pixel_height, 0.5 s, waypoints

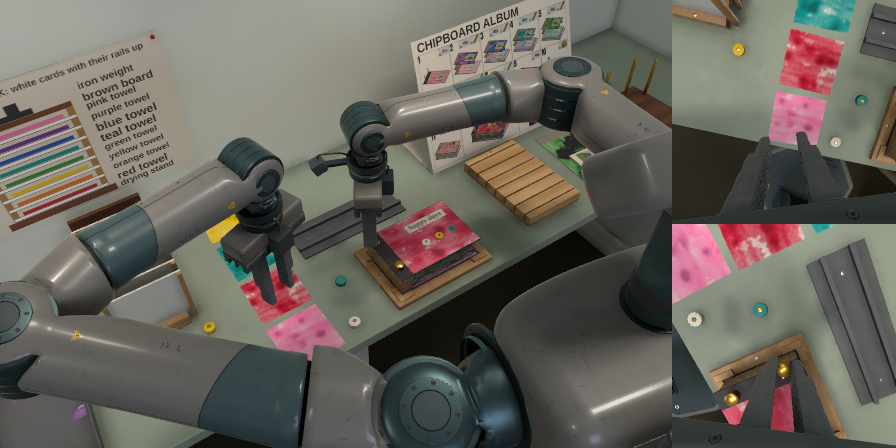R 5 881 785, 0 100 0, 3 0 100, 17. L -151 799 607, 0 100 0, 62 0 79, 32. Camera 966, -5 73 68, 100 7 0

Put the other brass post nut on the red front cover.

R376236079500500500493 L277287167500500500500
